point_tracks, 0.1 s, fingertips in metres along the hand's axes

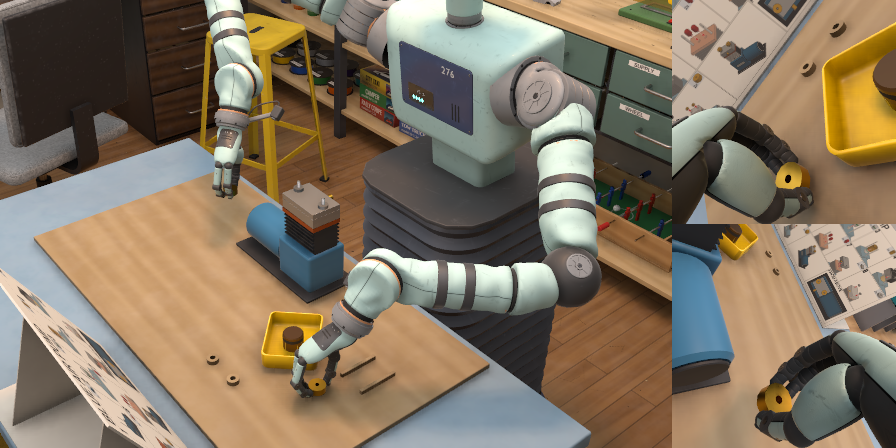R -201 -68 1643, -1 83 56, -29 53 -79, 21, tips 13 23 104, 18 57 105, 3 57 105. L -30 246 1328, -1 83 55, 88 -25 40, 21, tips 13 -22 104, 17 -55 105, 3 -56 105. Base. Camera 1767, 1 -83 -55
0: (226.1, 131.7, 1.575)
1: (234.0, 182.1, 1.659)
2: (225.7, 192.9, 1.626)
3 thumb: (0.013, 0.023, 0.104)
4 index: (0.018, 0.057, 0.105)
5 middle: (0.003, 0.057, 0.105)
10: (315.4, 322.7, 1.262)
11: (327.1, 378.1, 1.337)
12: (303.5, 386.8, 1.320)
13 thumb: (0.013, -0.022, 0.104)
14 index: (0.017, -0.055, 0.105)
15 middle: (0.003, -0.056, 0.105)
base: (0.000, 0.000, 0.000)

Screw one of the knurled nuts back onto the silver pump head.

0: (226.7, 124.6, 1.564)
1: (232.5, 177.7, 1.641)
2: (228.8, 184.8, 1.620)
3 thumb: (0.014, 0.037, 0.100)
4 index: (0.018, 0.047, 0.102)
5 middle: (0.004, 0.052, 0.103)
10: (315.2, 322.5, 1.262)
11: (322.7, 379.5, 1.333)
12: (307.6, 385.1, 1.323)
13 thumb: (0.014, -0.037, 0.100)
14 index: (0.017, -0.046, 0.102)
15 middle: (0.003, -0.052, 0.103)
